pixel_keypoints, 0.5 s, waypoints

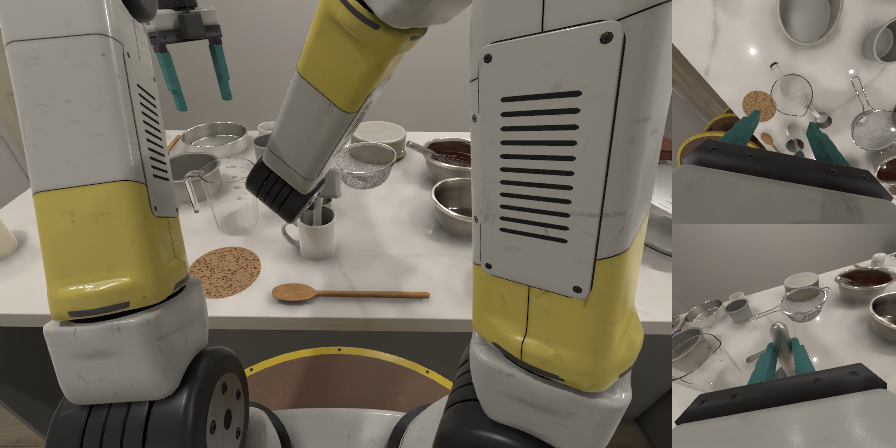R -37 -86 675, 9 -14 99, 99 6 -8, 26. L -249 -237 648, 10 85 52, 72 -42 55, 80. Camera 506, 0 -80 -60

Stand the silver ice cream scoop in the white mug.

R471445524476444519486445522 L349203501
